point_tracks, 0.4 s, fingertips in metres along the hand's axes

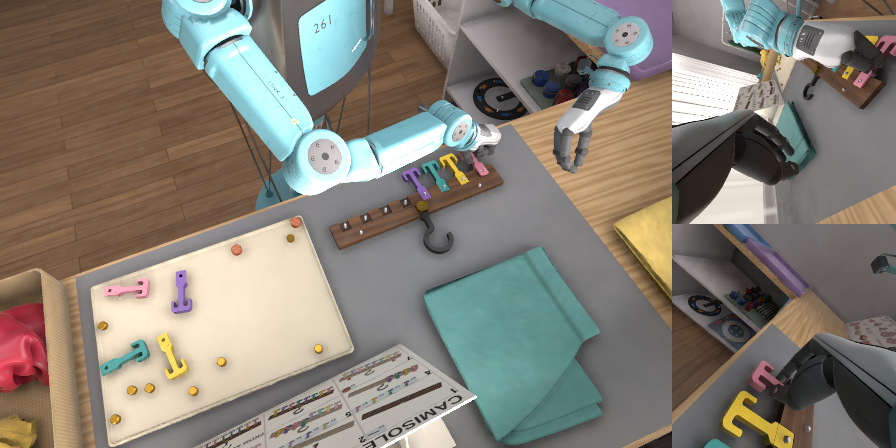R 316 -151 1053, 9 45 89, 93 -36 9, 0, tips 15 36 123, 16 54 125, 7 45 63. L 455 -118 887, 21 83 51, 86 -41 31, 10, tips 15 -34 124, 21 -59 125, 4 -59 125. Base. Camera 880, -5 -49 -87
0: (484.5, 123.0, 0.946)
1: (469.9, 158.3, 1.052)
2: (477.8, 155.2, 1.054)
3 thumb: (0.015, 0.036, 0.123)
4 index: (0.016, 0.054, 0.125)
5 middle: (0.007, 0.045, 0.063)
10: (575.7, 100.7, 0.825)
11: (577.9, 158.4, 0.891)
12: (566.9, 164.2, 0.882)
13 thumb: (0.015, -0.034, 0.124)
14 index: (0.021, -0.059, 0.125)
15 middle: (0.004, -0.059, 0.125)
base: (0.000, 0.000, 0.000)

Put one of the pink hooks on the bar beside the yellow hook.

0: (483.4, 124.4, 0.950)
1: (468.9, 159.5, 1.056)
2: (476.8, 156.4, 1.057)
3 thumb: (0.019, 0.057, 0.115)
4 index: (0.021, 0.034, 0.115)
10: (575.6, 100.7, 0.825)
11: (578.0, 158.4, 0.891)
12: (566.8, 164.2, 0.882)
